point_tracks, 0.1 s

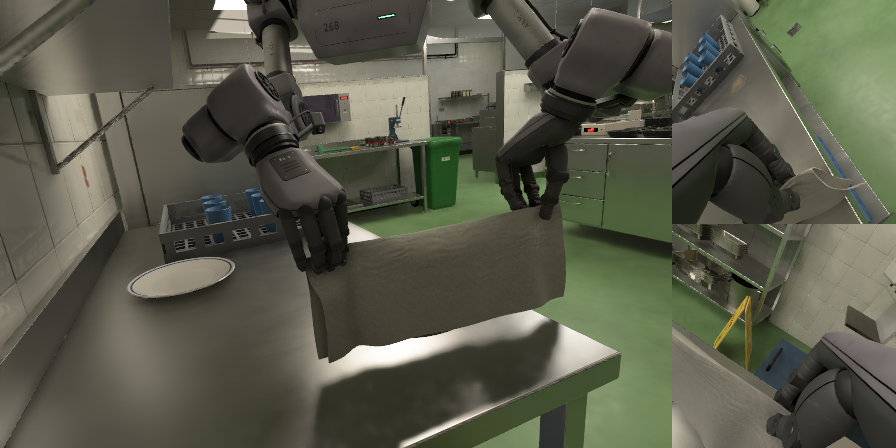R 0 40 462, 25 91 33, 46 18 -87, 0, tips 15 33 123, 20 47 125, 5 47 125, -11 47 122, -28 48 109. L 298 -20 571, 5 100 2, 42 0 -91, 0, tips 14 -34 124, 21 -49 125, 5 -49 126, -11 -48 122, -28 -49 110. Base. Camera 320, -10 -96 -25
0: (307.3, 159.4, 0.423)
1: (331.2, 254.1, 0.471)
2: (338.9, 258.4, 0.453)
3: (0.015, 0.033, 0.123)
4: (0.020, 0.047, 0.125)
5: (0.005, 0.047, 0.125)
6: (-0.011, 0.047, 0.122)
7: (-0.028, 0.048, 0.109)
10: (533.3, 128.1, 0.568)
11: (542.6, 209.5, 0.562)
12: (530.5, 209.9, 0.580)
13: (0.014, -0.034, 0.124)
14: (0.021, -0.049, 0.125)
15: (0.005, -0.049, 0.126)
16: (-0.011, -0.048, 0.122)
17: (-0.028, -0.049, 0.110)
base: (0.000, 0.000, 0.000)

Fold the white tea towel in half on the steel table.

0: (306.9, 159.6, 0.423)
1: (330.7, 254.4, 0.471)
2: (338.5, 258.7, 0.453)
3: (0.019, 0.064, 0.109)
4: (0.019, 0.029, 0.115)
5: (0.005, 0.039, 0.120)
6: (-0.010, 0.047, 0.122)
10: (533.1, 128.4, 0.568)
11: (542.5, 209.7, 0.562)
12: (530.3, 210.1, 0.581)
13: (0.019, -0.068, 0.108)
14: (0.019, -0.031, 0.116)
15: (0.005, -0.037, 0.120)
16: (-0.010, -0.048, 0.122)
17: (-0.029, -0.049, 0.109)
